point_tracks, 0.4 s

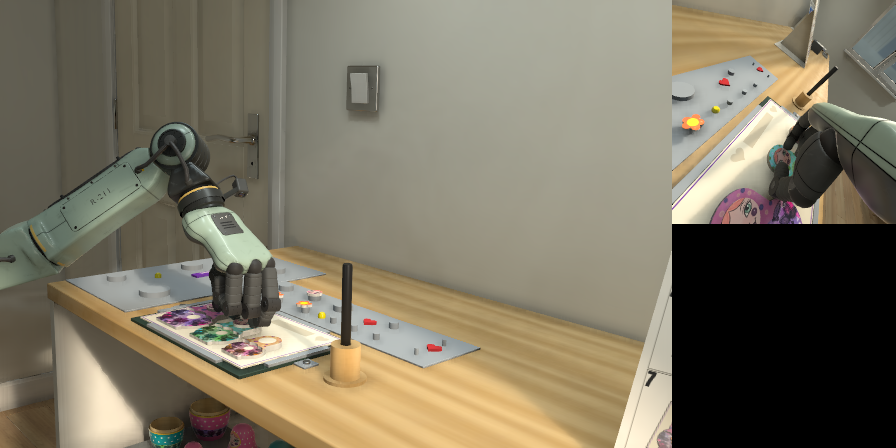R -128 139 1022, -2 98 18, 69 15 -71, 13, tips 22 32 129, 23 77 131, 8 52 86, -13 49 77. Camera 1140, 3 -98 -18
0: (242.5, 238.7, 1.001)
1: (235.3, 321.0, 1.034)
2: (249.7, 326.9, 1.011)
3: (0.022, 0.032, 0.129)
4: (0.023, 0.077, 0.131)
5: (0.008, 0.052, 0.086)
6: (-0.013, 0.049, 0.077)

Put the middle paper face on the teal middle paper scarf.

0: (241.7, 239.4, 1.002)
1: (234.9, 321.9, 1.034)
2: (248.4, 327.4, 1.012)
3: (0.022, 0.033, 0.128)
4: (0.024, 0.073, 0.130)
5: (0.008, 0.053, 0.086)
